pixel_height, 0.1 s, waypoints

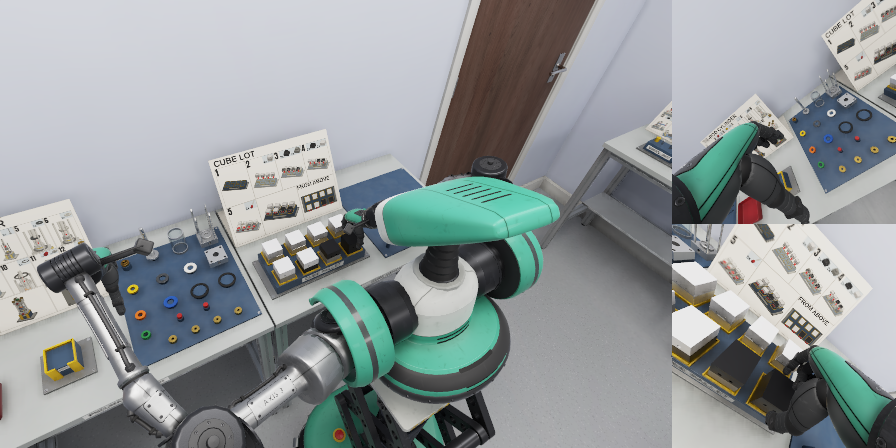R 107 925 824, 0 100 1, -54 -1 84, 40, tips 15 9 124, 15 84 126, 7 44 74, -10 41 63, -22 39 58. L -408 685 449, 0 100 -1, 50 -1 -86, 96, tips 15 12 123, 21 -106 124, 4 -106 125, -13 -107 122, -28 -104 102. Base. Camera 1017, 4 72 69, 100 -6 0

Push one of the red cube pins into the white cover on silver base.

R352230117500501499501t500499500i500500500m500500500r500500501l501500499 L114286332501499500500 B500501500
